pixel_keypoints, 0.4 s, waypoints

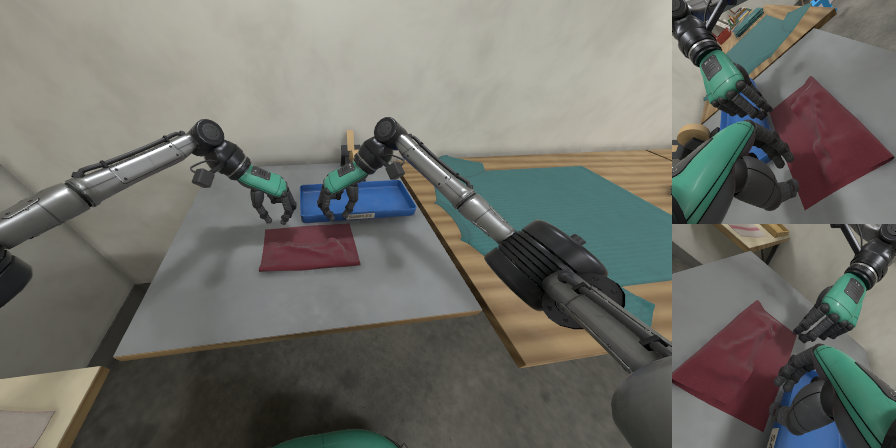R 6 -27 574, -4 73 68, -99 6 -12, 20, tips 15 29 124, 24 64 125, 7 65 126, -10 40 66, -21 39 60. L -148 -15 555, -2 73 68, -99 7 -10, 20, tips 15 -29 125, 24 -64 125, 6 -65 125, -10 -40 66, -21 -39 59. Base. Camera 431, 3 -72 -69

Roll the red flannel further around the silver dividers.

R502419509509479510491482509t499500500i500500500m500500500r500500500l500500501 L433424510434488511448487510t500500500i500500500m500499500r500500500l500500500 B500500500
